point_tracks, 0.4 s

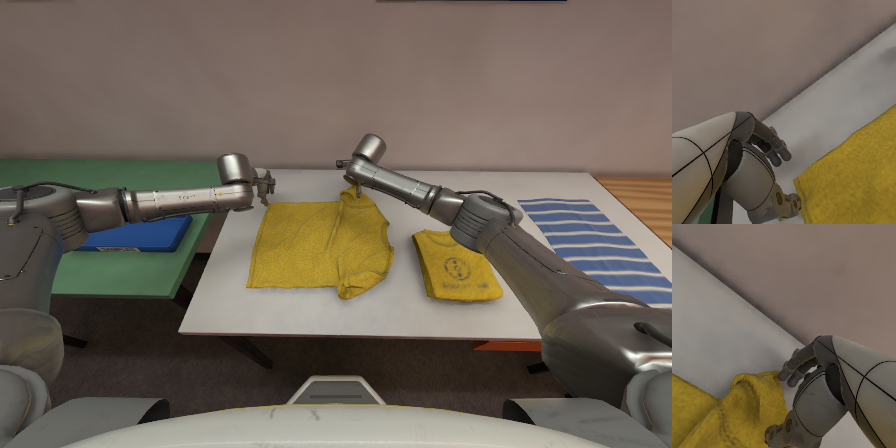R 80 -136 870, 0 71 70, 0 -70 71, 58, tips 13 14 134, 25 88 135, 7 89 135, -12 89 131. L -242 -97 818, 0 62 79, -1 79 -62, 43, tips 14 -22 134, 25 -81 135, 7 -83 135, -11 -81 131. Base. Head 0 50. Camera 1450, 0 -64 -77
0: (358.3, 158.2, 0.786)
1: (356.7, 193.4, 0.842)
2: (355.4, 181.2, 0.898)
3: (0.013, 0.014, 0.134)
4: (0.025, 0.088, 0.135)
5: (0.007, 0.089, 0.135)
6: (-0.012, 0.089, 0.131)
10: (258.0, 168.7, 0.723)
11: (265.2, 202.2, 0.798)
12: (268.6, 189.5, 0.837)
13: (0.014, -0.022, 0.134)
14: (0.025, -0.081, 0.135)
15: (0.007, -0.083, 0.135)
16: (-0.011, -0.081, 0.131)
base: (0.000, 0.000, 0.000)
head: (0.001, 0.874)

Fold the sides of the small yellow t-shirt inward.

0: (363.3, 163.5, 0.763)
1: (361.0, 199.1, 0.822)
2: (359.4, 185.3, 0.878)
3: (0.013, 0.012, 0.134)
4: (0.025, 0.089, 0.135)
5: (0.007, 0.090, 0.135)
6: (-0.012, 0.090, 0.131)
10: (260.5, 169.6, 0.733)
11: (267.3, 202.6, 0.808)
12: (270.5, 190.7, 0.846)
14: (0.025, -0.080, 0.135)
15: (0.007, -0.079, 0.135)
16: (-0.011, -0.080, 0.131)
